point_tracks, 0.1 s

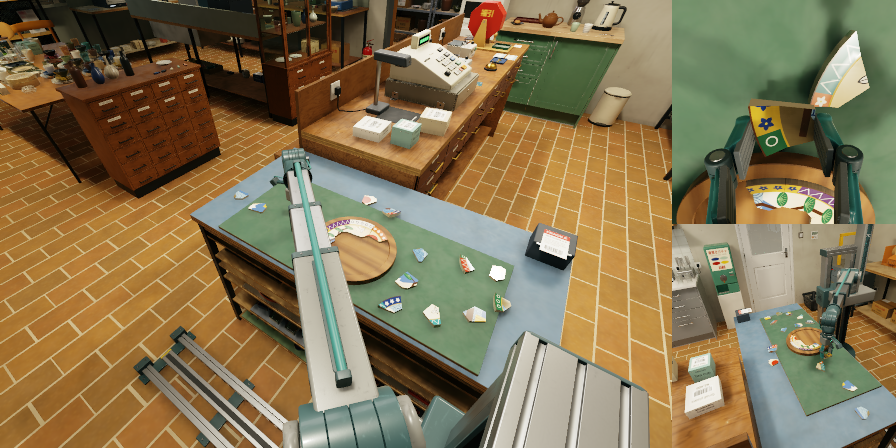R -130 -30 1111, 0 73 68, 43 -61 66, 49. Base. Camera 1601, 0 -74 -68
0: (296.0, 187.6, 1.029)
1: (293.8, 220.4, 1.088)
2: (303.6, 209.1, 1.134)
base: (0.000, 0.000, 0.000)

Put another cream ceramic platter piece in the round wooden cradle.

0: (304.1, 194.9, 1.000)
1: (298.9, 226.2, 1.066)
2: (313.7, 218.6, 1.095)
